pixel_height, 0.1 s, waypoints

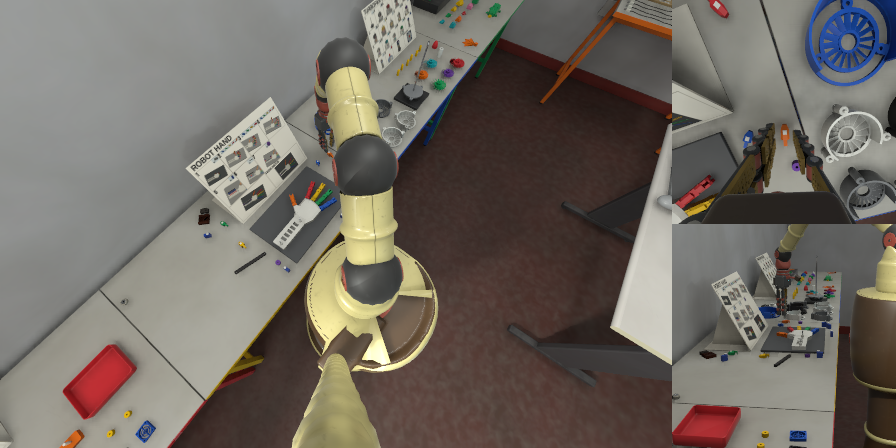R -35 910 793, 0 100 -1, 80 1 60, 28. Camera 974, 0 92 40, 100 0 0

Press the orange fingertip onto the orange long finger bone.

R327145057501500500500
